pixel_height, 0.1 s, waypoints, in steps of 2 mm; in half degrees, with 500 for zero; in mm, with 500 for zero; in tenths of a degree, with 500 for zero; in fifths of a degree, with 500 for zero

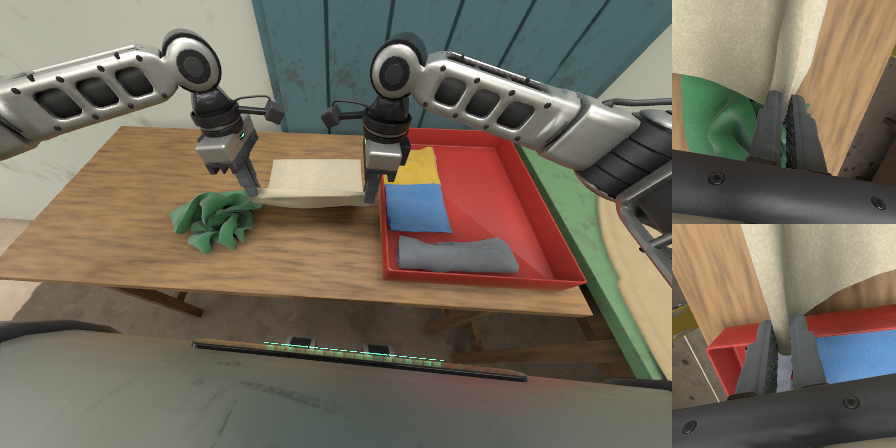R 65 338 282, -6 99 -15, 6 16 99, 12. L -165 338 296, 10 98 -16, -7 -15 -99, 6. Base. Head 5 58. Camera 1270, 0 85 53, 100 0 0

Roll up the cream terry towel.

R366222444483499500497 L253217443482501501499 B500500500 E497500
